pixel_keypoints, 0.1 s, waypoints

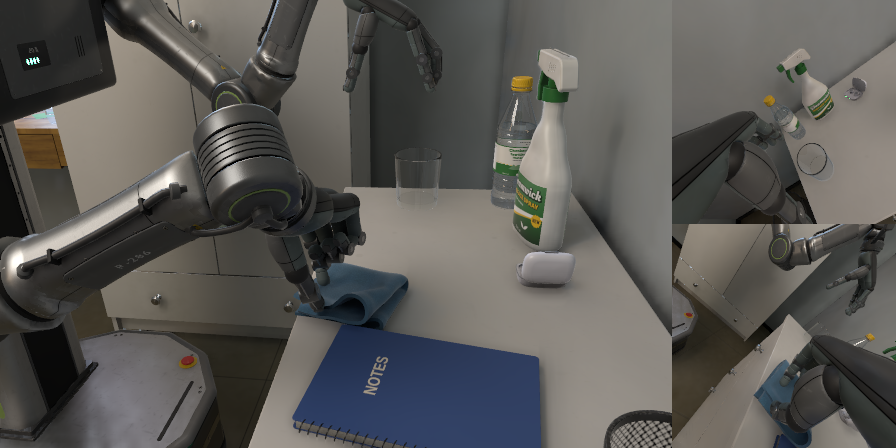R -20 74 621, 23 82 52, 15 -55 82, 13, tips 18 34 148, 18 77 149, 8 52 89, -11 48 78, -26 47 71. L 90 -235 874, 4 91 42, -99 -3 15, 114, tips 18 13 147, 25 -124 148, 5 -124 149, -15 -125 145, -33 -123 122. Camera 364, -4 -91 -42

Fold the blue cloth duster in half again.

R456470505480611502486580508t500498500i499502500m500500500r500500500l500500500 L553173501513290501593288501
